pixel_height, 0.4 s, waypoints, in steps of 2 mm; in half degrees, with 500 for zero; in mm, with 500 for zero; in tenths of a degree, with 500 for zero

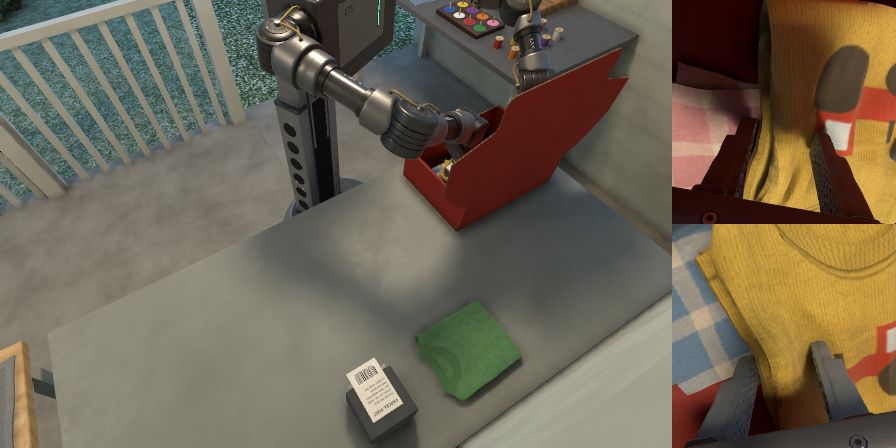R 362 958 821, 24 96 14, 83 -28 48, 42. L 477 959 889, -25 96 -14, -83 -28 -48, 42. Base. Camera 1777, -4 82 58, 100 5 0

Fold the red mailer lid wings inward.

R464146483493500512518 L511124483507500488518 B500500500
